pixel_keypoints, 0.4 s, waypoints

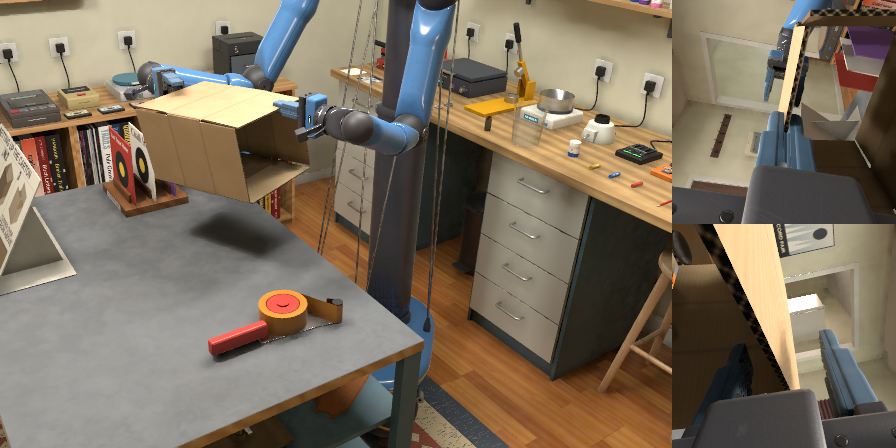R -395 -320 1709, 50 39 -77, 0 -89 -45, 56. L -133 -281 1636, -82 -30 49, -4 88 47, 2. Base. Camera 931, 3 -88 -48

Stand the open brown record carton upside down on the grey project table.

R327291500343319495341298506 L484340500444328499444319501 B500500500
